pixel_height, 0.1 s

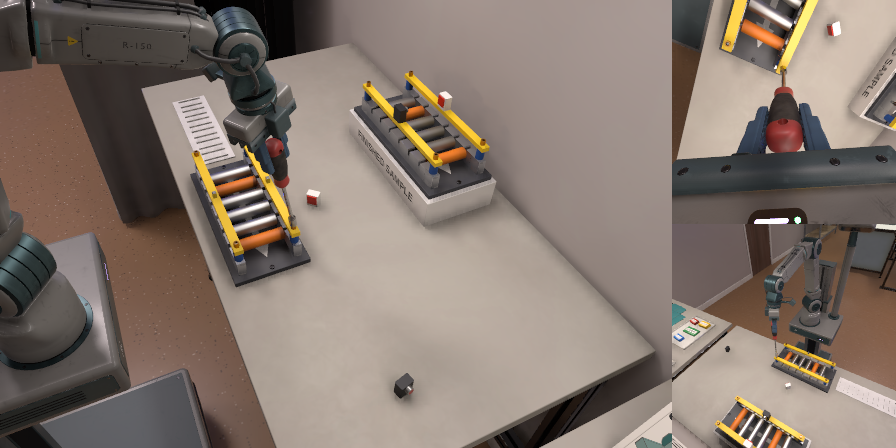R -98 561 693, 14 98 13, 56 -19 81, 31. Base. Camera 843, 0 72 69, 100 -1 0

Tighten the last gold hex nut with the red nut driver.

R277155282499500500490 B500500500
